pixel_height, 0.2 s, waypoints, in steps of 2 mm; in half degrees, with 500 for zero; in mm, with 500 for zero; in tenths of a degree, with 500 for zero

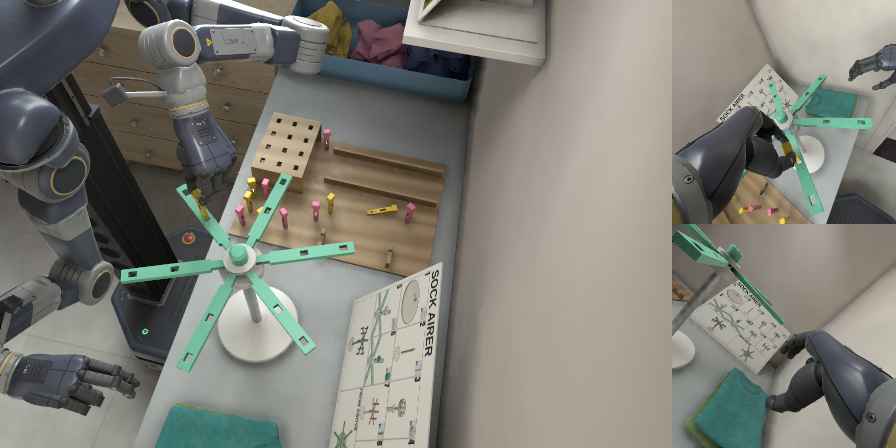R -331 845 188, 56 81 -17, 82 -57 0, 70, tips 15 4 125, 24 89 126, 6 89 125, -10 40 66, -21 39 60. L -210 718 484, -19 97 -17, -65 0 76, 7, tips 17 -31 124, 16 -62 125, 6 -45 65, -10 -42 57, -21 -41 53. Base. Camera 1893, 3 86 51, 100 -3 0

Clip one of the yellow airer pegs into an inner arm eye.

R111390524500500500501t500500500i500500500m500500500r500500500l500500500 L198194586500500500493t501493498i501506498m500500500r500500500l500500500 B500500500
